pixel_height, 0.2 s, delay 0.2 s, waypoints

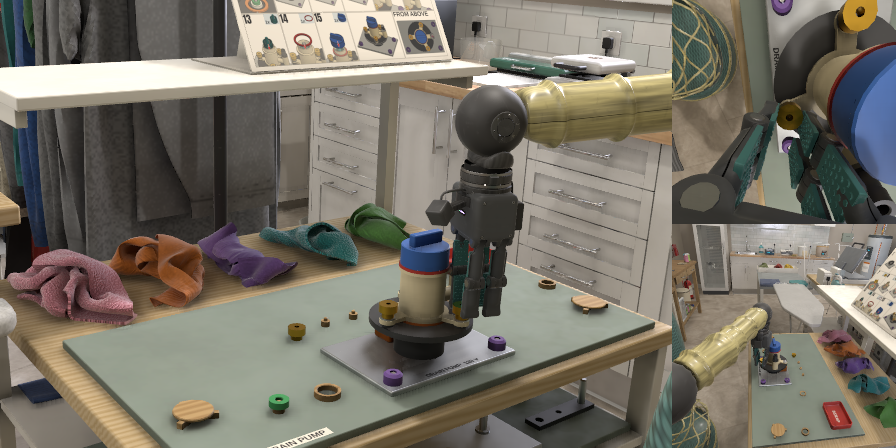R 194 427 1071, 0 100 0, -29 0 96, 23. Camera 533, 1 30 95, 100 -3 0

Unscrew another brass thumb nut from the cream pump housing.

R476298106501531500507
